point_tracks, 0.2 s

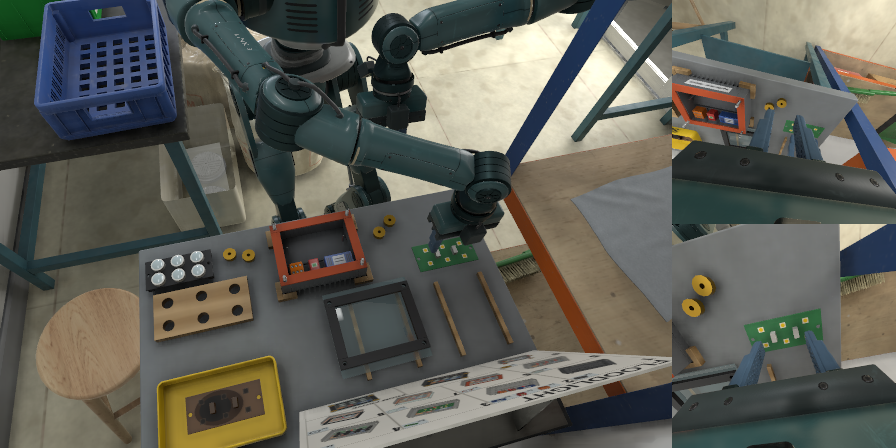R 217 34 784, -2 49 87, 97 -20 14, 57. L 97 -130 773, 3 73 68, 97 -18 15, 28. Base. Camera 738, 3 -50 -86
0: (468.4, 208.0, 0.679)
1: (430.2, 245.2, 0.779)
2: (468.1, 236.7, 0.789)
10: (390.7, 93.0, 0.691)
11: (399.2, 151.6, 0.776)
12: (374.6, 155.8, 0.769)
base: (0.000, 0.000, 0.000)

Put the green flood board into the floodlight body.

0: (464.9, 216.0, 0.697)
1: (428.0, 251.3, 0.797)
2: (465.1, 243.1, 0.807)
